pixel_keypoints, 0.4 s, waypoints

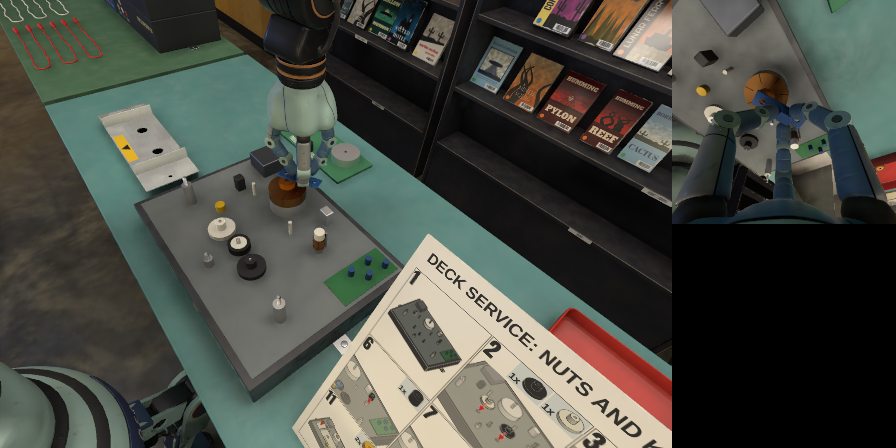R -52 -82 551, -6 66 75, 91 34 -22, 16, tips 0 -16 146, 14 8 146, -14 7 145. Base. Camera 1295, 6 -66 -75

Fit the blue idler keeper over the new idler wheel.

R426336433423446434444445454t500500500i499500499m502500499 B500500500
